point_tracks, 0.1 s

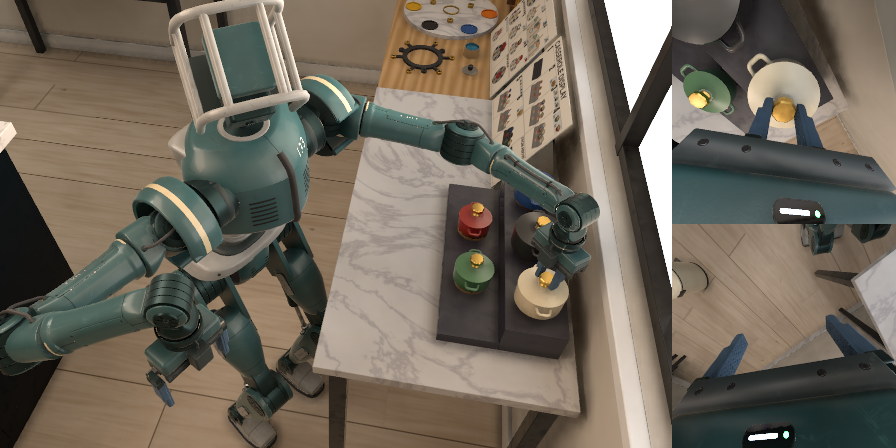R -231 243 971, -1 66 75, 63 -58 52, 110. L 457 116 1275, -1 66 75, 50 65 -57, 31. Base. Camera 1216, 1 -66 -75
0: (181.1, 332.8, 0.881)
1: (164.1, 399.8, 0.937)
2: (223.5, 343.6, 1.004)
10: (562.8, 241.3, 1.185)
11: (554.9, 285.2, 1.261)
12: (538.2, 268.7, 1.290)
base: (0.000, 0.000, 0.000)

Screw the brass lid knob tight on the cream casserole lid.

0: (181.4, 332.6, 0.881)
1: (164.3, 399.7, 0.937)
2: (223.8, 343.5, 1.004)
10: (562.3, 242.5, 1.188)
11: (547.3, 281.7, 1.271)
12: (544.6, 274.2, 1.285)
